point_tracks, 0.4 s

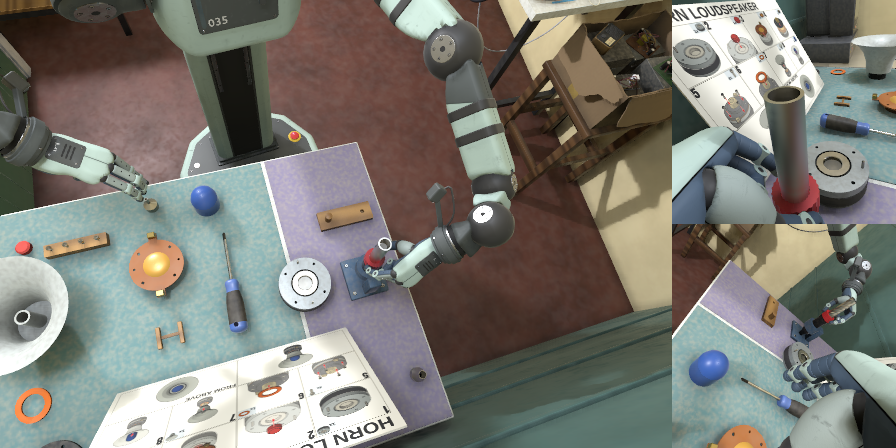R -355 -69 638, -10 35 93, 99 13 6, 81, tips 13 -10 103, 18 89 104, 3 89 105, -11 90 102. L 69 62 716, -66 -6 75, 47 -81 35, 18, tips 14 -17 105, 14 -59 105, 6 -38 53, -8 -35 47. Base. Camera 807, 10 -34 -93
0: (70.8, 137.8, 0.526)
1: (76.4, 174.7, 0.635)
2: (141.8, 183.5, 0.641)
3: (0.013, -0.010, 0.103)
4: (0.018, 0.089, 0.104)
5: (0.003, 0.089, 0.105)
6: (-0.011, 0.090, 0.102)
10: (431.0, 267.8, 0.626)
11: (378.7, 249.3, 0.723)
12: (369.3, 267.6, 0.709)
13: (0.014, -0.017, 0.105)
14: (0.014, -0.059, 0.105)
15: (0.006, -0.038, 0.053)
16: (-0.008, -0.035, 0.047)
base: (0.000, 0.000, 0.000)

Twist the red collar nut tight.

0: (71.2, 137.8, 0.526)
1: (76.7, 174.7, 0.635)
2: (142.1, 183.6, 0.641)
10: (431.8, 268.1, 0.627)
11: (380.5, 247.1, 0.725)
12: (368.6, 270.5, 0.708)
13: (0.013, -0.009, 0.105)
14: (0.014, -0.069, 0.106)
15: (0.006, -0.037, 0.055)
16: (-0.008, -0.035, 0.049)
